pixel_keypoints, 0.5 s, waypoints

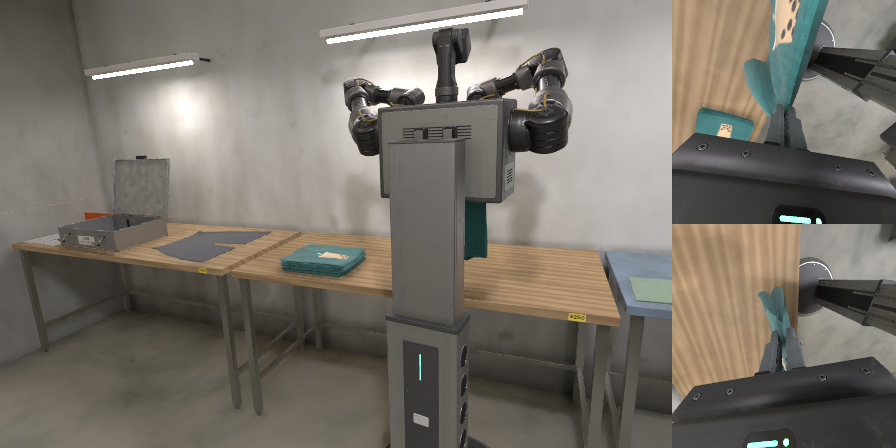R 524 -187 1582, 2 100 7, -25 7 -97, 8. L 313 -187 1637, 2 100 7, -25 7 -97, 4. Base. Camera 646, -6 -97 -23

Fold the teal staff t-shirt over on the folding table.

R626376486625426481624425489 L569379518567425521568425513 B500500500
